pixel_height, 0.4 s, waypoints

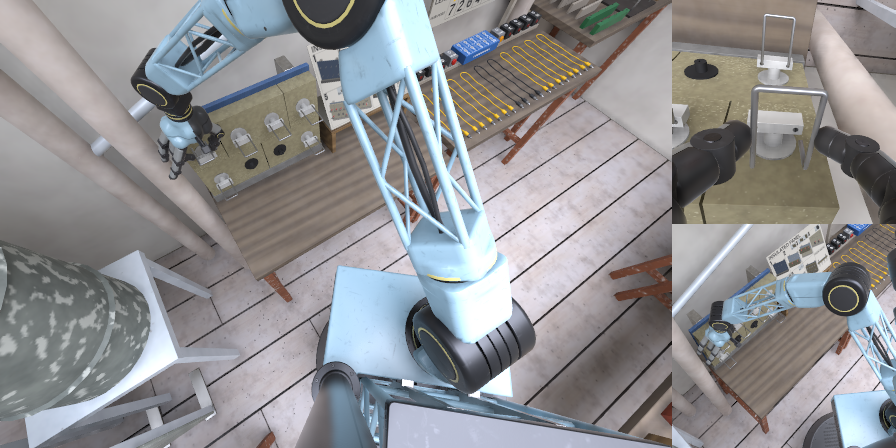R -396 656 539, -18 97 16, -80 -5 -60, 44, tips 0 -35 176, 30 102 174, 0 32 178, -30 95 176. Base. Camera 1014, 0 91 42, 100 0 0

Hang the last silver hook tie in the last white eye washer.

R202152346500500501485t500508498i500506496m500487497r500500500 B500500500
